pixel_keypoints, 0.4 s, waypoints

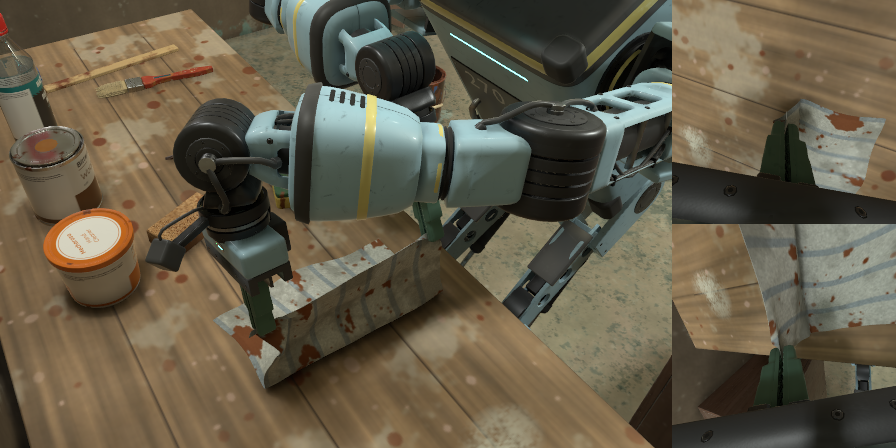R 121 7 785, 26 90 35, -51 -18 84, 2. L -81 105 676, 13 86 50, -54 -36 76, 2. Camera 672, 0 -73 -68

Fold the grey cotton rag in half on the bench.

R582390493606525495597522490 L413526491431659489438671494
